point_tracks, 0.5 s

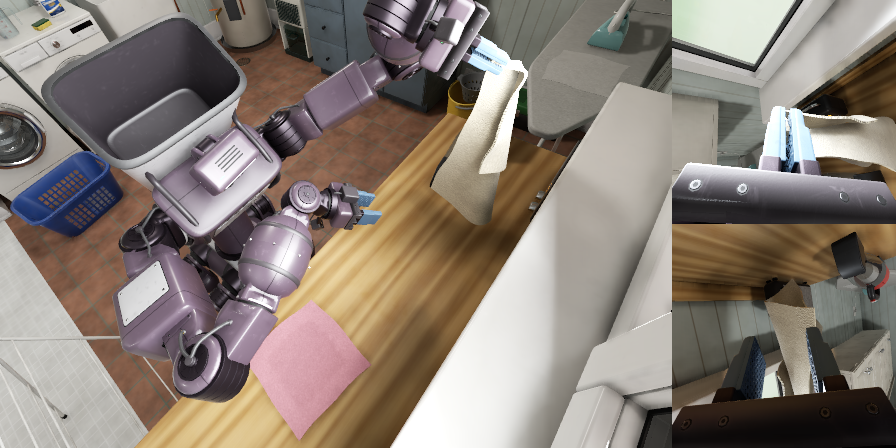R 80 -36 767, 89 8 45, -22 -80 57, 43. L 238 -242 487, 90 43 7, -36 65 67, 3. Camera 820, -11 -56 -82
0: (322.6, 202.4, 0.713)
1: (373.1, 218.3, 0.749)
2: (365.7, 197.7, 0.784)
10: (424.0, 21.5, 0.479)
11: (489.9, 67.6, 0.495)
12: (500.8, 52.2, 0.479)

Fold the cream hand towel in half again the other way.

0: (322.5, 202.4, 0.713)
1: (373.0, 218.2, 0.749)
2: (365.6, 197.6, 0.784)
10: (399.0, 45.5, 0.487)
11: (464.7, 90.1, 0.503)
12: (474.6, 75.6, 0.487)
